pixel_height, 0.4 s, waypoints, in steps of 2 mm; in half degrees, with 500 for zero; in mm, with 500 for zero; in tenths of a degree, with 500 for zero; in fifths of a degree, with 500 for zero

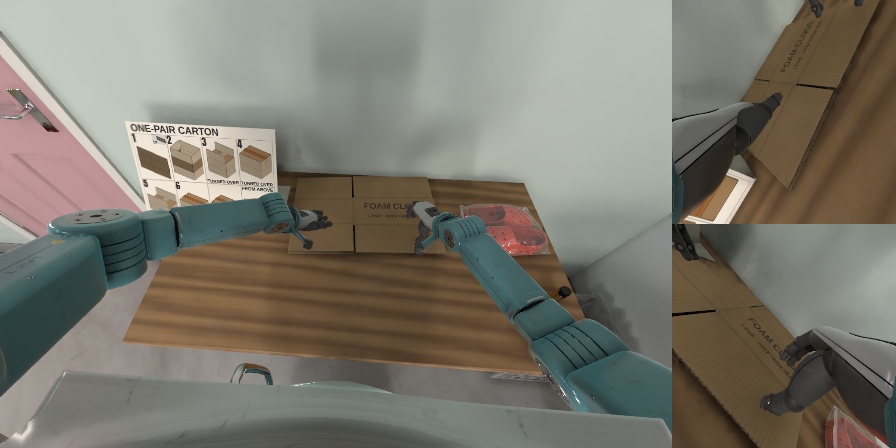R 227 652 462, -4 98 20, -18 -21 96, 62, tips 15 9 125, 21 86 125, 4 86 125. L -83 661 417, -6 99 -13, -44 -14 -89, 28, tips 56 -104 75, 26 -140 101, 4 -153 102. Base. Head 4 54. Camera 1516, 0 81 59, 100 0 0

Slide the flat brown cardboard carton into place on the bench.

R413227430500500500501t500500500i500501500m500499500 L305242425500500500499t500500500i500497496m500500500 B500500500 E499500
